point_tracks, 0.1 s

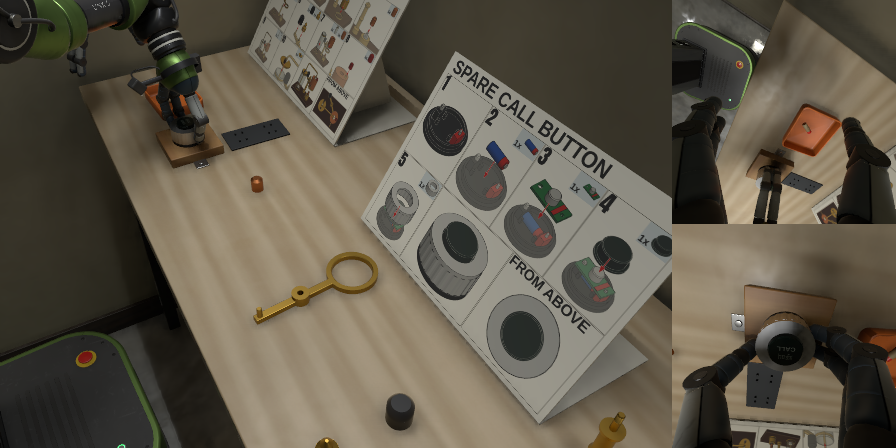R -273 -178 1124, 0 73 69, -68 -51 54, 50, tips 0 -34 145, 12 34 146, -12 33 146. L -440 -333 1183, -1 73 68, 60 -54 59, 126, tips 0 75 145, 12 -74 147, -12 -74 147. Base. Camera 683, 0 -73 -68
0: (175.0, 68.2, 1.041)
1: (197.5, 135.0, 1.105)
2: (176.7, 118.9, 1.143)
3: (0.000, -0.034, 0.145)
4: (0.012, 0.034, 0.146)
5: (-0.012, 0.033, 0.146)
10: (92.4, -10.0, 1.102)
11: (138.5, 37.8, 1.226)
12: (76.7, 65.9, 1.140)
13: (0.000, 0.075, 0.145)
14: (0.012, -0.074, 0.147)
15: (-0.012, -0.074, 0.147)
base: (0.000, 0.000, 0.000)

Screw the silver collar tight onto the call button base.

0: (174.8, 67.8, 1.042)
1: (190.0, 134.6, 1.105)
2: (182.3, 118.9, 1.142)
3: (0.000, -0.010, 0.138)
4: (0.012, 0.016, 0.143)
5: (-0.012, 0.016, 0.142)
10: (92.2, -10.1, 1.102)
11: (138.4, 37.7, 1.226)
12: (76.5, 65.9, 1.140)
13: (0.000, 0.074, 0.145)
